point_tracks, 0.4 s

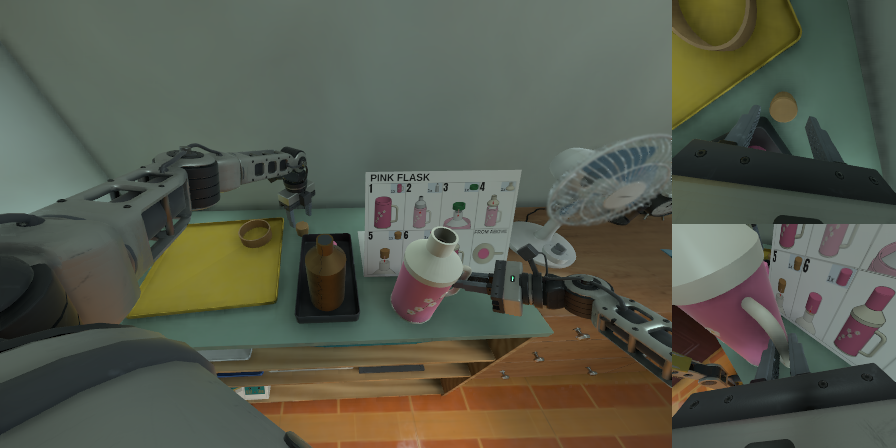R 294 135 542, -74 3 67, 54 -57 62, 14. L -118 -21 749, 0 73 68, 62 -53 57, 64. Base. Head 28 43. Camera 568, 0 -73 -68
0: (521.0, 287.0, 0.462)
1: (455.2, 284.0, 0.532)
2: (458.0, 273.9, 0.553)
10: (295.4, 186.5, 0.667)
11: (308.4, 210.5, 0.773)
12: (290.4, 223.4, 0.725)
base: (0.000, 0.000, 0.000)
head: (0.490, 0.749)

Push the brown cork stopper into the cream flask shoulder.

0: (520.3, 287.6, 0.463)
1: (455.3, 282.4, 0.537)
2: (457.0, 276.4, 0.550)
10: (296.8, 191.2, 0.677)
11: (309.4, 214.3, 0.783)
12: (291.8, 227.3, 0.735)
head: (0.488, 0.749)
